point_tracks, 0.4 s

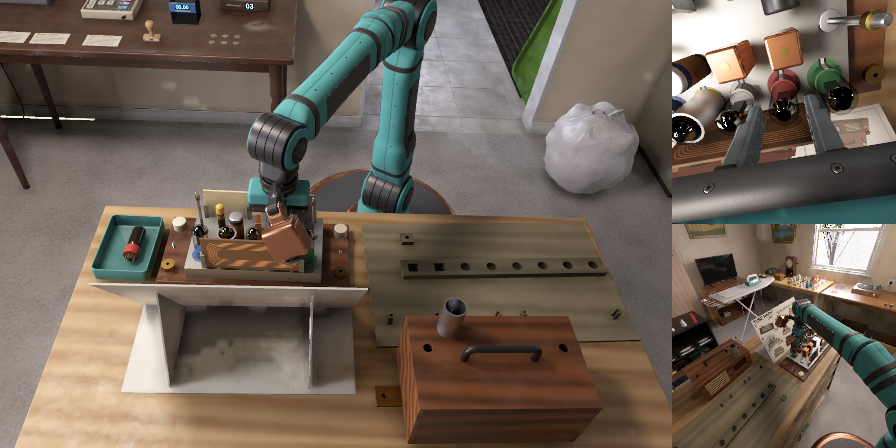R -111 14 1120, -5 69 72, 100 4 3, 40. Camera 954, 5 -69 -72
0: (278.2, 185.6, 1.033)
1: (264.2, 229.2, 1.119)
2: (294.5, 230.6, 1.121)

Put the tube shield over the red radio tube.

0: (295.6, 148.3, 0.959)
1: (279.1, 198.1, 1.045)
2: (311.6, 199.6, 1.047)
